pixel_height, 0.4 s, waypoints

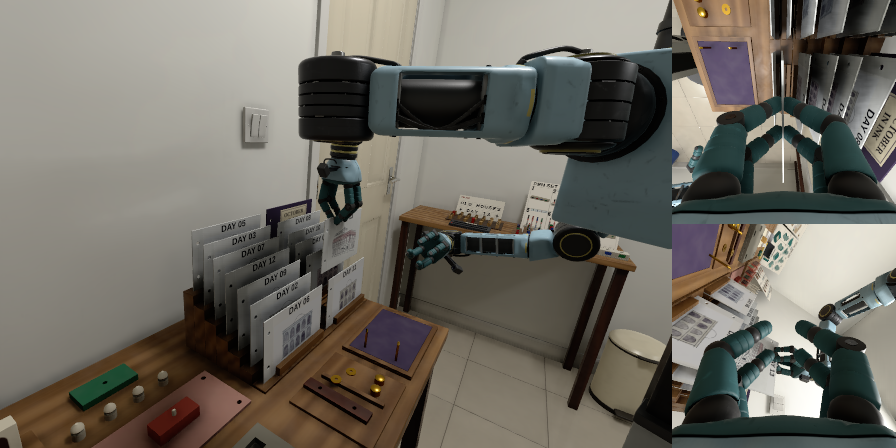R 235 277 750, -62 -10 -77, 49 -82 -29, 23, tips 19 -20 131, 19 19 131, -19 19 131, -19 -19 131. L 22 193 714, 0 100 0, -86 0 51, 0, tips 19 4 129, 19 -7 130, -19 -7 130, -19 4 130. Base. Camera 454, 2 28 96, 100 -8 0

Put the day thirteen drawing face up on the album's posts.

R420252176500500500501t500500500i500500500m500500500r500499500 L357231241471500453500t500472480i500541463m500541463r500462465 B500500500
